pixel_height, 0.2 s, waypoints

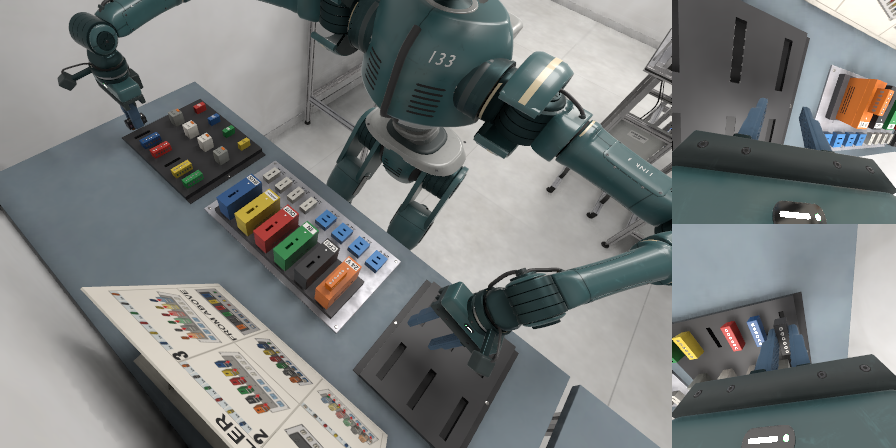R -420 621 662, 0 100 0, -75 0 67, 15. L 231 605 170, -42 91 3, -70 -34 63, 46. Base. Camera 668, 10 84 54, 99 -11 0

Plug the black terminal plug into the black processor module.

R129107085500500500485 L424331063 B500500500
